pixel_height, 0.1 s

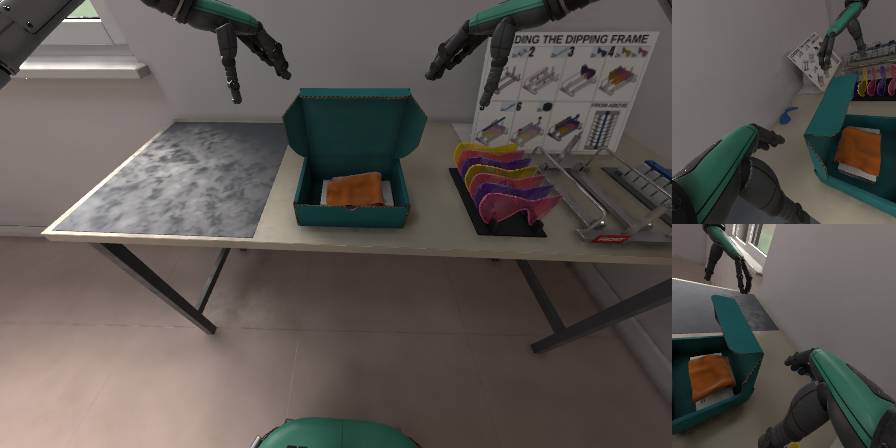R 219 151 473, -24 97 -2, -60 -13 79, 96, tips 15 -11 123, 21 106 124, 4 106 125, -13 106 122, -28 100 105. L -142 150 496, 23 97 -4, -68 13 -72, 96, tips 15 12 123, 21 -102 126, 4 -106 126, -12 -107 121, -28 -105 102. Base. Head 3 34. Camera 391, -1 74 67, 100 1 0

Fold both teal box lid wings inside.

Rt500500500i500500500m500501500r500501500l500505497 Lt500500500i501496499m500500500r500500500l500500500 B500500500 E501500
